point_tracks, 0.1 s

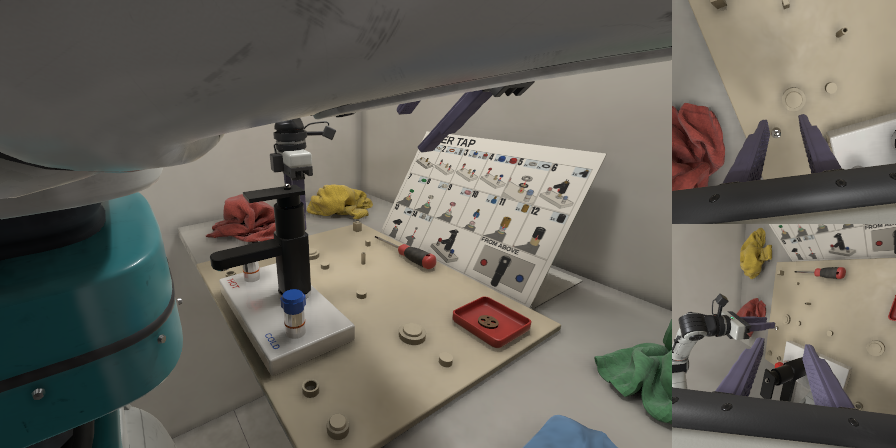R 115 -139 491, -36 44 82, 39 87 -30, 56. L -89 -5 807, 3 93 37, 39 33 -86, 42. Base. Camera 382, -2 -93 -36
0: (477.0, 50.5, 0.393)
1: (405.4, 102.5, 0.502)
2: (430.3, 145.2, 0.480)
10: (292.1, 169.0, 0.763)
11: (300.2, 225.3, 0.780)
12: (292.1, 216.5, 0.834)
base: (0.000, 0.000, 0.000)

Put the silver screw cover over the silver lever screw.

0: (477.2, 50.6, 0.393)
1: (405.4, 102.5, 0.502)
2: (430.3, 145.2, 0.480)
10: (285.0, 172.2, 0.768)
11: (294.0, 227.9, 0.786)
12: (283.6, 219.4, 0.837)
